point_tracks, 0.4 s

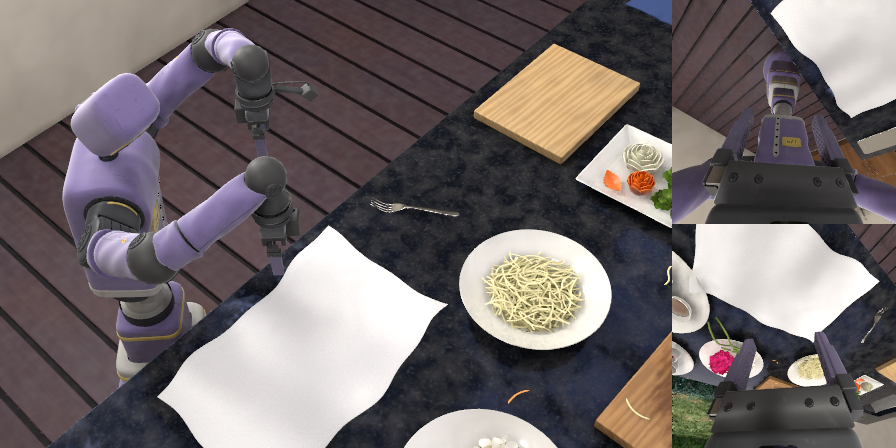R -94 43 1452, 7 64 77, 3 -77 64, 68. L -137 -162 1633, 6 65 76, 1 76 -65, 68. Camera 1440, -6 -65 -75
0: (269.8, 201.6, 1.360)
1: (276.9, 269.9, 1.424)
2: (280.7, 228.4, 1.480)
10: (253.9, 88.0, 1.542)
11: (261.3, 153.6, 1.604)
12: (263.2, 121.1, 1.662)

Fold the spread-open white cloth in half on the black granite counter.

0: (277.4, 224.0, 1.367)
1: (279.7, 283.7, 1.448)
2: (303.8, 241.8, 1.486)
10: (252.2, 107.3, 1.551)
11: (257.9, 171.7, 1.613)
12: (263.6, 138.7, 1.670)
